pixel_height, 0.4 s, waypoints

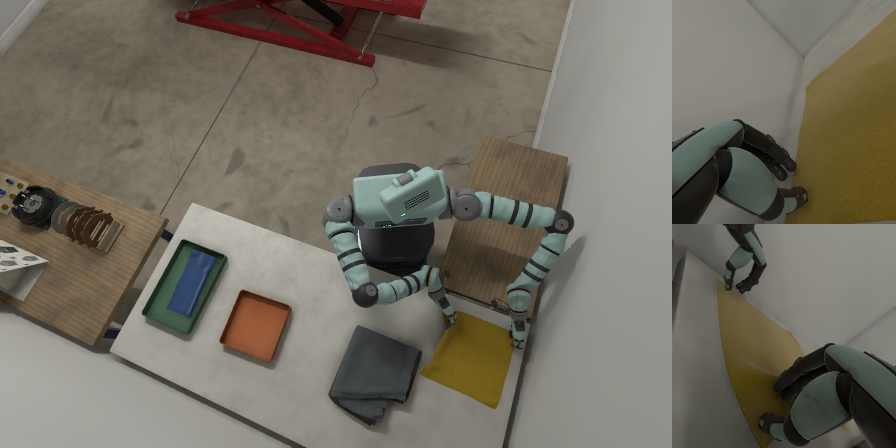R 288 1562 196, 16 94 -30, 42 -34 -84, 23, tips 13 23 104, 18 59 105, 4 58 105. L 516 1563 103, 3 95 -30, -8 31 95, 17, tips 13 -25 104, 18 -55 105, 3 -55 105. Base. Camera 1580, -9 93 36, 99 10 0

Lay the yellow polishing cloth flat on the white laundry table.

R447311015500509500508t500492501i500500500m499500500 L512338015500500500504t500504501i500499500m500501500 B500500500
